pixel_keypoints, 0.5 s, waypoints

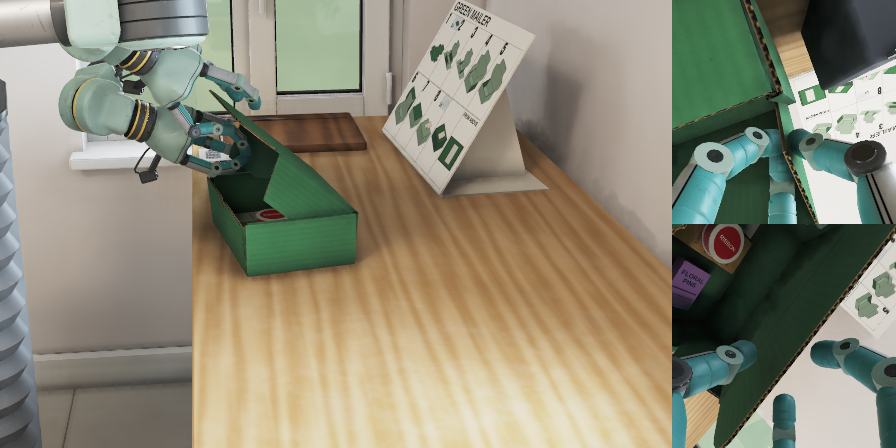R -136 -160 1488, 71 38 59, 48 -88 -1, 44, tips 0 -30 147, 26 15 147, -26 15 147. L -145 -107 1651, 86 26 43, -40 -18 90, 0, tips 0 11 147, 7 -2 146, -4 -4 146. Base. Camera 1355, 0 -94 -34

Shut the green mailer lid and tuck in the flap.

R330268501391353500409303500t500506500i496498500m505497500 L332360500t500488494i486506491m512509491 B500500500
